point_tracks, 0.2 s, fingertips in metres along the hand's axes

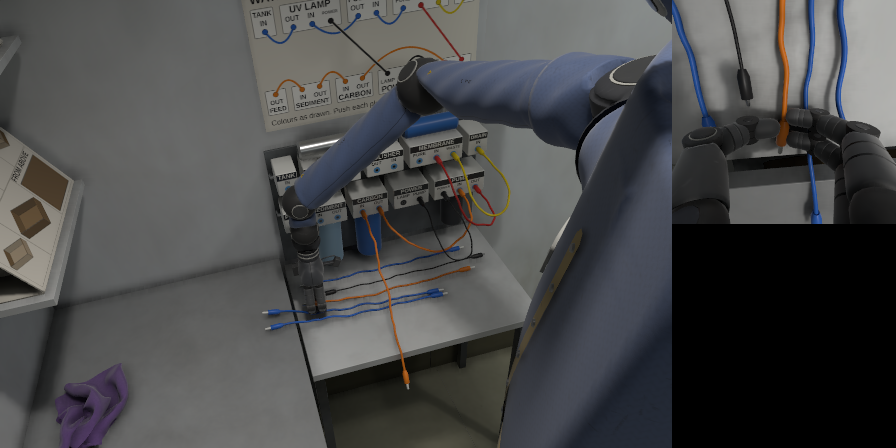R -56 233 1598, 10 82 56, 12 55 -83, 6, tips 0 -16 158, 15 11 160, -15 14 160. Base. Camera 1883, -9 -79 -61
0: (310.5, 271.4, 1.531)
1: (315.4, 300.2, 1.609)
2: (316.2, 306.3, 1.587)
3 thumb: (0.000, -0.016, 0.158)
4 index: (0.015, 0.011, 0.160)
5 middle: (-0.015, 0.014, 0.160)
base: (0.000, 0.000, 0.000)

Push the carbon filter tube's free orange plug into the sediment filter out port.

0: (310.6, 272.6, 1.533)
1: (315.6, 302.0, 1.609)
2: (316.2, 306.7, 1.592)
3 thumb: (0.000, -0.014, 0.157)
4 index: (0.015, 0.008, 0.158)
5 middle: (-0.015, 0.011, 0.159)
